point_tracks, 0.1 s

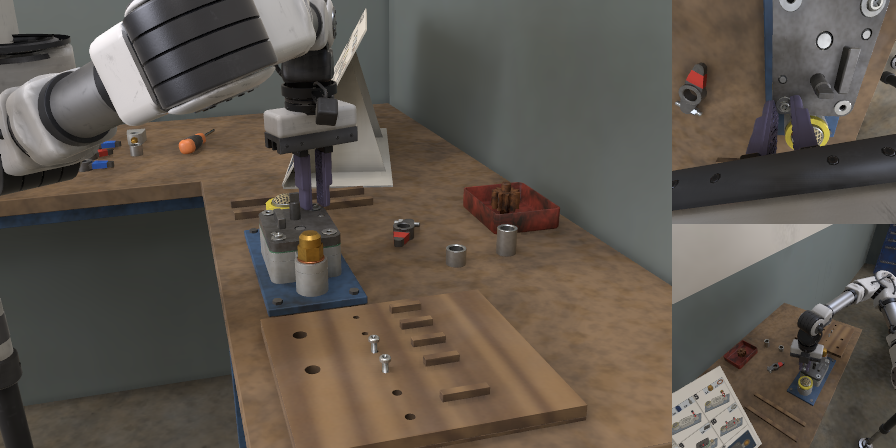R -28 -35 938, 4 93 36, -88 20 -44, 15. Base. Camera 383, -3 -93 -36
0: (309.2, 107.1, 0.894)
1: (325.3, 194.5, 0.945)
2: (301.7, 199.4, 0.930)
base: (0.000, 0.000, 0.000)

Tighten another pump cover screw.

0: (309.2, 106.0, 0.894)
1: (326.9, 193.2, 0.946)
2: (300.3, 198.8, 0.929)
